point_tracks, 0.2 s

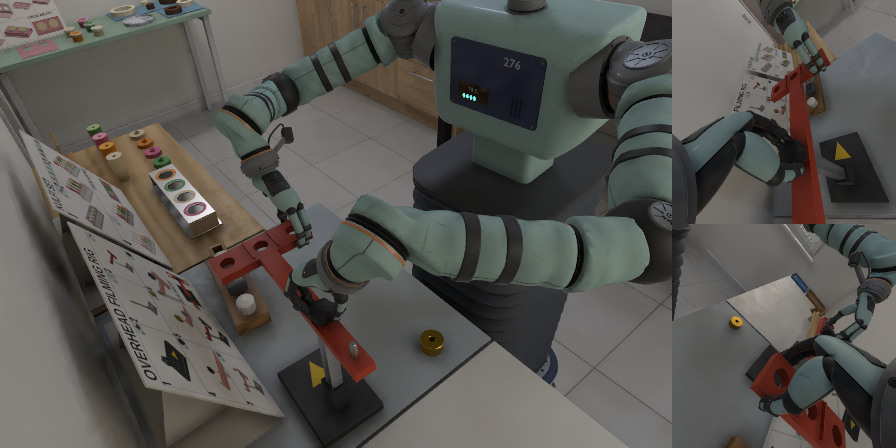R -74 12 822, 9 76 64, 54 50 -67, 51, tips 13 8 104, 20 71 105, 6 71 105. L -20 117 644, 10 76 64, 87 24 -43, 29, tips 14 -19 104, 20 -61 105, 5 -60 105. Base. Camera 761, -9 -76 -64
0: (280.9, 172.5, 0.745)
1: (282.8, 219.9, 0.846)
2: (302.5, 240.7, 0.798)
3: (0.013, 0.008, 0.104)
4: (0.020, 0.071, 0.105)
5: (0.006, 0.071, 0.105)
10: (309.0, 244.3, 0.568)
11: (336.3, 315.1, 0.634)
12: (305.4, 303.5, 0.655)
13: (0.014, -0.019, 0.104)
14: (0.020, -0.061, 0.105)
15: (0.005, -0.060, 0.105)
base: (0.000, 0.000, 0.000)

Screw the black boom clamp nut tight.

0: (280.6, 172.1, 0.746)
1: (284.5, 221.6, 0.841)
2: (300.0, 237.9, 0.804)
3: (0.013, 0.028, 0.102)
4: (0.019, 0.061, 0.104)
5: (0.005, 0.060, 0.103)
10: (308.7, 245.4, 0.567)
11: (327.1, 317.2, 0.634)
12: (313.0, 302.2, 0.656)
13: (0.015, -0.044, 0.096)
14: (0.018, -0.048, 0.102)
15: (0.005, -0.048, 0.101)
